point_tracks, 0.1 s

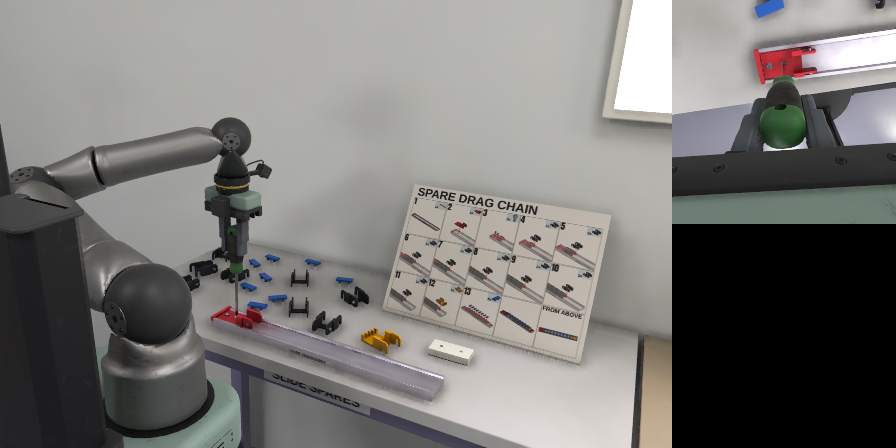R -206 47 1150, -3 94 33, 84 21 -50, 32. Base. Camera 603, 2 -95 -32
0: (231.5, 189.2, 1.110)
1: (223.9, 243.2, 1.163)
2: (243.0, 249.0, 1.137)
base: (0.000, 0.000, 0.000)

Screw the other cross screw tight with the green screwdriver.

0: (231.7, 188.1, 1.112)
1: (225.8, 242.8, 1.162)
2: (241.2, 247.5, 1.140)
